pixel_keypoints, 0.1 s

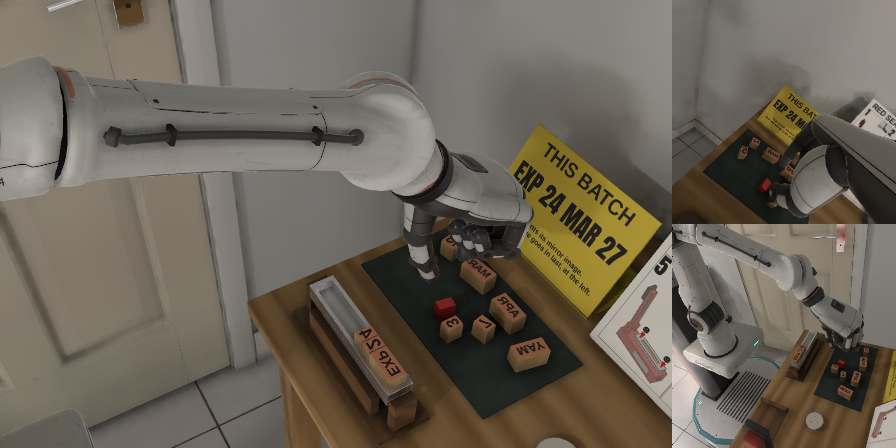R 132 39 900, -1 72 70, 83 -39 41, 16, tips 21 40 177, 22 94 178, 9 61 105, -14 57 93, -30 55 85. Base. Camera 1528, 0 -71 -71

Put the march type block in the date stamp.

R643428531617550528641528530t500500500i500500500m500500500r500500500l500500500 B500500500
